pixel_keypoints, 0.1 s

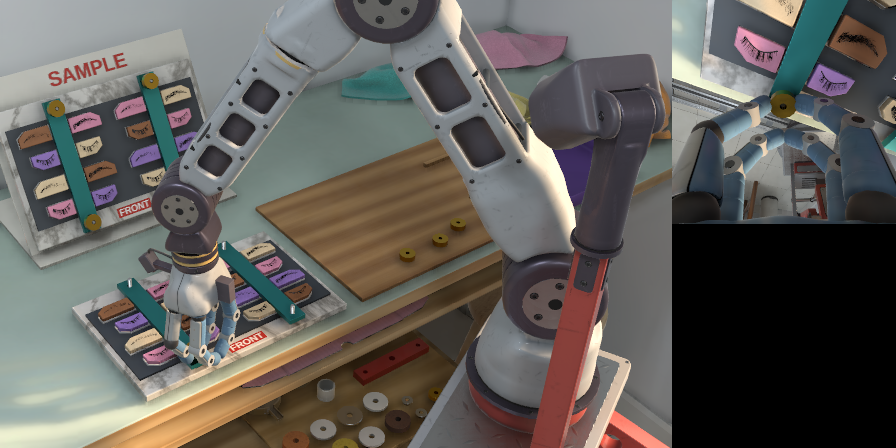R -177 171 1459, 2 83 56, 47 -50 72, 19, tips 18 -18 147, 18 17 146, -18 6 142, -18 -6 143. Base. Camera 1051, 5 -81 -59

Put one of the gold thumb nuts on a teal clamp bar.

R358583498356695503372686490t500511496i500485494m500496498r500504498 B500500500
